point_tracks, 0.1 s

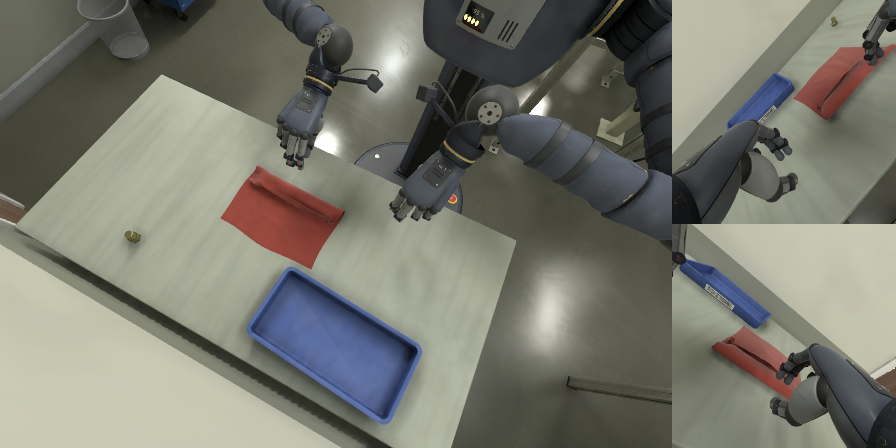R -73 -143 689, -20 62 75, -42 64 -64, 26, tips 15 26 124, 23 67 126, 6 67 125, -10 40 66, -22 39 59. L 141 -39 637, -5 36 93, 69 -66 29, 25, tips 15 -27 124, 24 -67 125, 7 -67 126, -10 -40 66, -21 -39 60. Camera 1536, 5 -36 -93
0: (308.9, 106.2, 0.599)
1: (306.1, 151.2, 0.704)
2: (295.7, 162.1, 0.675)
3: (0.015, 0.026, 0.124)
4: (0.023, 0.067, 0.126)
5: (0.006, 0.067, 0.125)
6: (-0.010, 0.040, 0.066)
7: (-0.022, 0.039, 0.059)
10: (425.1, 172.5, 0.525)
11: (413.4, 195.9, 0.644)
12: (399.1, 210.7, 0.630)
13: (0.015, -0.027, 0.124)
14: (0.024, -0.067, 0.125)
15: (0.007, -0.067, 0.126)
16: (-0.010, -0.040, 0.066)
17: (-0.021, -0.039, 0.060)

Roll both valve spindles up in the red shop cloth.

0: (323.8, 104.9, 0.610)
1: (316.7, 151.2, 0.711)
2: (306.7, 160.8, 0.680)
4: (0.024, 0.067, 0.126)
6: (-0.010, 0.041, 0.066)
7: (-0.021, 0.039, 0.059)
10: (436.3, 168.9, 0.529)
11: (422.7, 192.7, 0.647)
12: (409.0, 207.3, 0.634)
16: (-0.010, -0.041, 0.066)
